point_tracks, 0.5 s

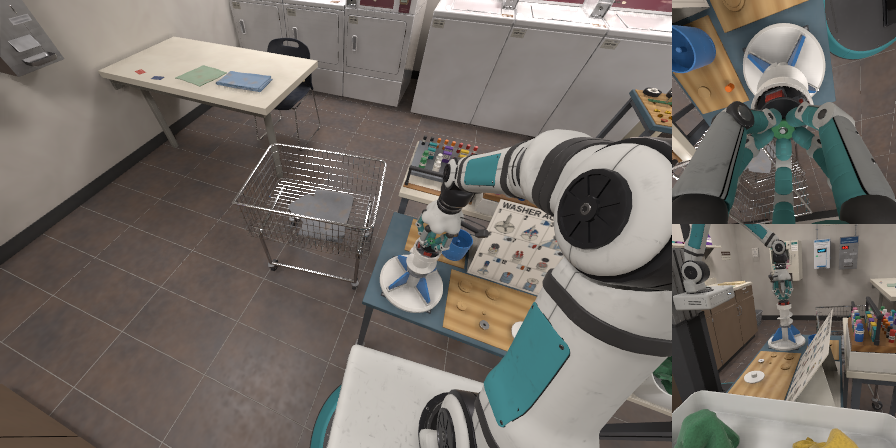R 278 47 776, 0 61 79, -100 -5 4, 19, tips 0 -18 146, 17 -6 146, 10 14 146, -11 14 146, -18 -7 146. Base. Camera 1644, 0 -62 -79
0: (443.9, 212.7, 0.681)
1: (437.5, 239.5, 0.775)
2: (423.8, 238.8, 0.777)
3: (0.000, -0.018, 0.146)
4: (0.017, -0.006, 0.146)
5: (0.010, 0.014, 0.146)
6: (-0.011, 0.014, 0.146)
7: (-0.018, -0.007, 0.146)
base: (0.000, 0.000, 0.000)

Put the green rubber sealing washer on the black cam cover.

0: (443.1, 214.5, 0.686)
1: (434.1, 240.7, 0.780)
2: (425.7, 240.3, 0.781)
3: (0.000, -0.011, 0.143)
4: (0.008, -0.005, 0.141)
5: (0.003, 0.007, 0.142)
6: (-0.005, 0.007, 0.142)
7: (-0.008, -0.004, 0.141)
